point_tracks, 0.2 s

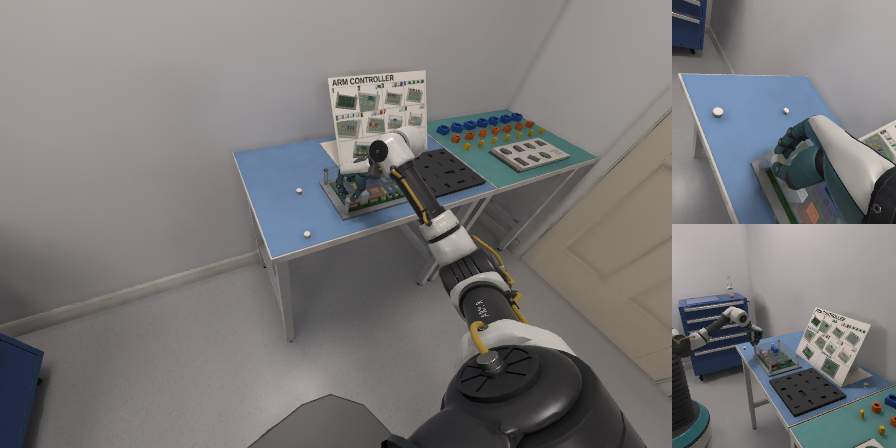R 38 -82 748, -9 67 73, -84 -44 30, 10, tips 16 34 124, 24 58 125, 8 59 125, -10 43 56, -22 42 51. Base. Head -36 40. Camera 574, 9 -68 -73
0: (354.2, 158.5, 0.660)
1: (352.7, 196.5, 0.744)
2: (343.7, 192.2, 0.753)
3: (0.016, 0.034, 0.124)
4: (0.024, 0.058, 0.125)
5: (0.008, 0.059, 0.125)
6: (-0.010, 0.043, 0.056)
7: (-0.022, 0.042, 0.051)
base: (0.000, 0.000, 0.000)
head: (-0.627, 0.697)

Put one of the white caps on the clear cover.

0: (353.8, 161.4, 0.666)
1: (351.0, 198.2, 0.750)
2: (345.0, 195.4, 0.756)
3: (0.019, 0.065, 0.110)
4: (0.020, 0.041, 0.118)
5: (0.006, 0.043, 0.117)
6: (-0.011, 0.043, 0.056)
